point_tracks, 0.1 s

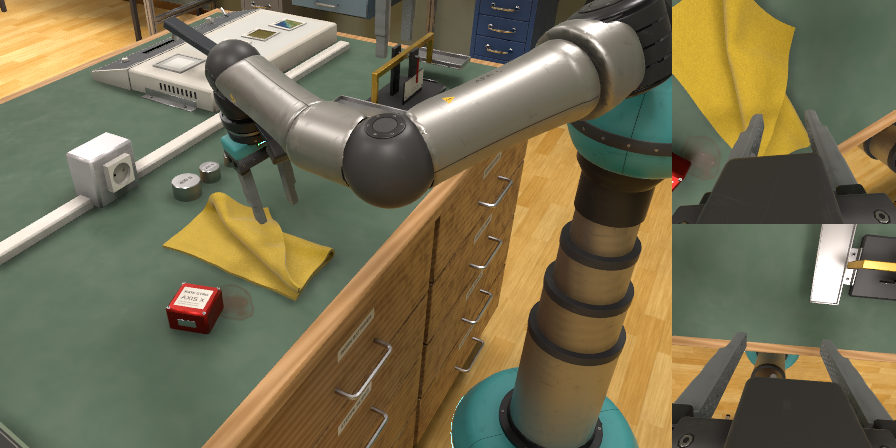R 96 -299 1083, 0 82 57, 51 -50 70, 80. L -87 -27 955, 15 69 70, 79 -51 34, 44. Camera 602, 0 -82 -57
0: (397.1, -36.3, 1.015)
1: (379.3, 49.7, 1.048)
2: (406.8, 31.3, 1.119)
10: (255.0, 138.8, 0.870)
11: (292.7, 192.9, 0.965)
12: (256.3, 215.3, 0.944)

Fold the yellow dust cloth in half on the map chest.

0: (397.1, -36.0, 1.015)
1: (379.3, 50.0, 1.049)
2: (406.8, 31.6, 1.119)
10: (260.0, 115.5, 0.927)
11: (291.2, 178.8, 1.011)
12: (251.6, 191.3, 0.994)
